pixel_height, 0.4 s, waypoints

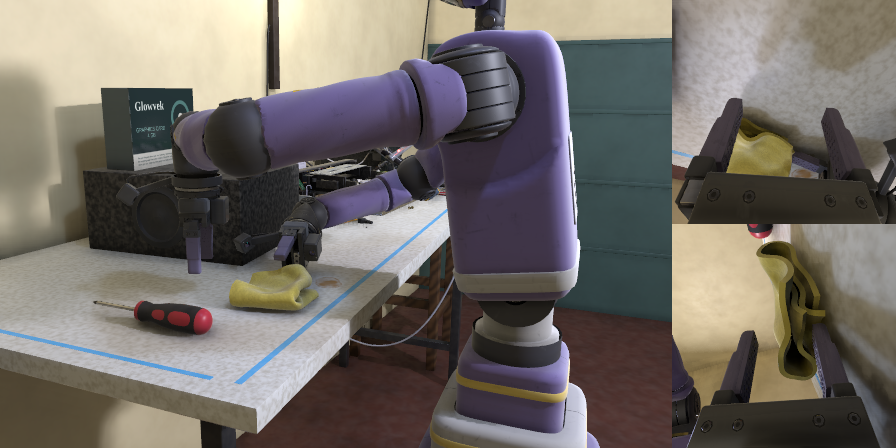R -78 263 846, -18 26 -95, 5 97 25, 44. L -196 239 828, 0 100 0, 1 0 100, 65. Camera 298, 0 22 98, 100 0 0

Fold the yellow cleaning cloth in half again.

R282269035500500501492 L200257059
